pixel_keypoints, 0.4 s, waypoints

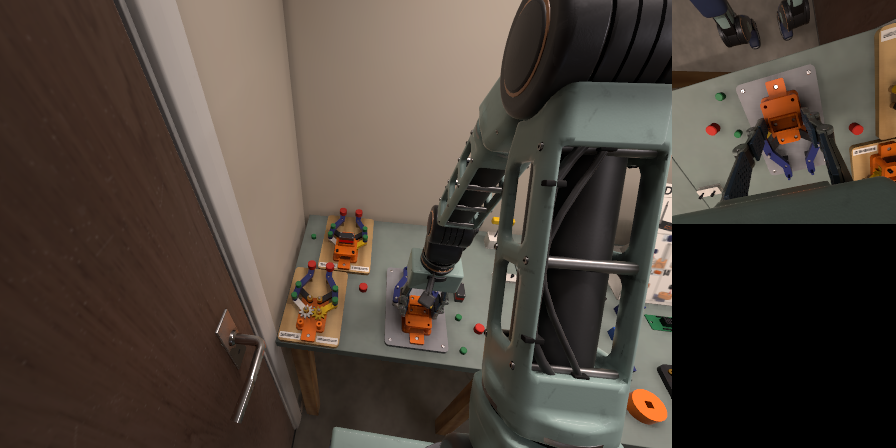R 193 196 747, 0 69 73, -99 -10 10, 58. Base. Camera 1536, 0 -69 -73

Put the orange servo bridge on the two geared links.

R593581502602629501562621502 B500500500
